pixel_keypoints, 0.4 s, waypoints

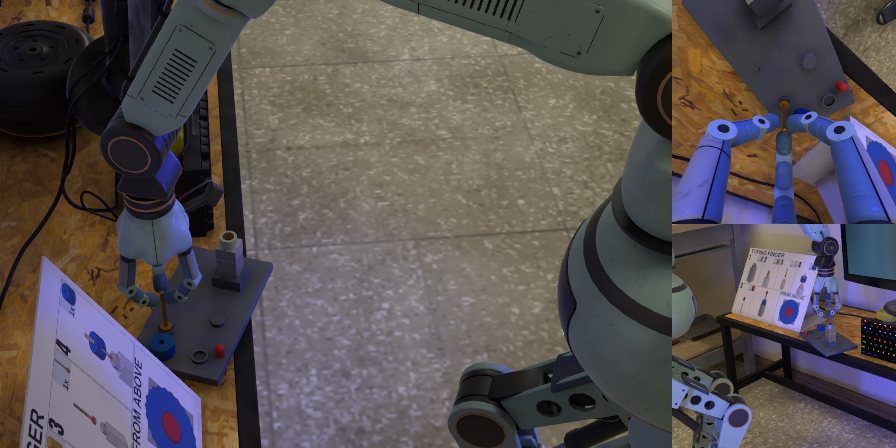R -220 87 1410, -2 74 67, 20 66 -72, 10, tips 0 -14 145, 10 6 144, -11 6 144. Camera 1102, 2 -74 -67

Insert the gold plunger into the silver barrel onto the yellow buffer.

R317496500325591499327611501t500503502i499499503m501499503
